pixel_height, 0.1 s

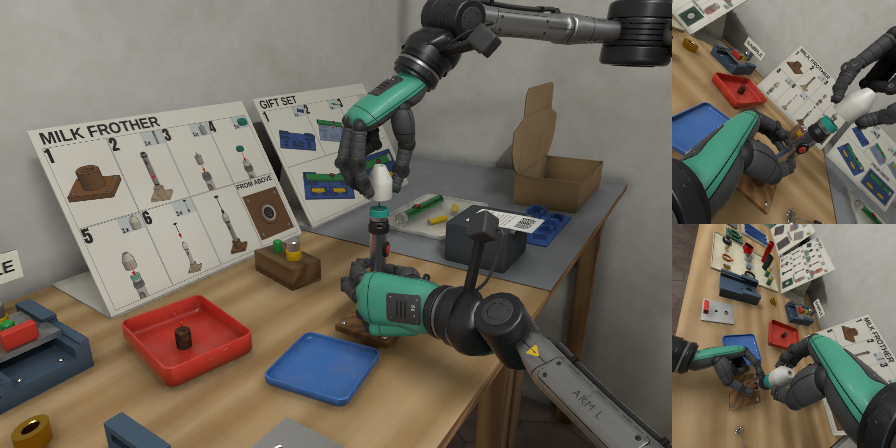R 49 176 631, 0 100 0, -95 0 -32, 24, tips 15 25 124, 24 63 126, 6 64 125, -10 43 56, -22 42 51. L 47 294 626, -6 17 98, 100 0 6, 17, tips 15 -28 124, 24 -60 126, 6 -61 125, -10 -43 56, -22 -41 51. Base. Camera 383, -1 34 94, 100 2 0

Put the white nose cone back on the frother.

R377184206499500501485t502519495i499488496m500493497r500500500l500500500 L375270089500500500484t504481494i498512495m500507497r500501500l501501501
